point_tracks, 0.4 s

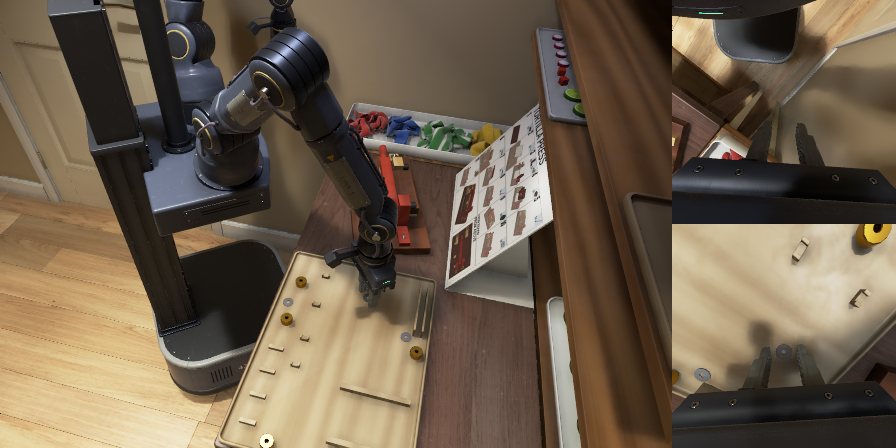R 69 150 1023, -3 71 70, -42 -65 64, 32. L -146 -441 1392, -3 71 70, -40 -65 64, 30. Base. Camera 1601, 3 -71 -70
0: (372.4, 255.9, 0.939)
1: (373.2, 302.3, 1.006)
2: (361.9, 284.1, 1.040)
10: (282.9, 30.4, 1.308)
11: (281.9, 67.6, 1.408)
12: (287.5, 75.3, 1.376)
base: (0.000, 0.000, 0.000)

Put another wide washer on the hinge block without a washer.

0: (372.2, 256.7, 0.941)
1: (373.0, 303.0, 1.009)
2: (361.7, 284.8, 1.042)
10: (282.8, 30.4, 1.308)
11: (281.9, 67.6, 1.408)
12: (287.5, 75.3, 1.376)
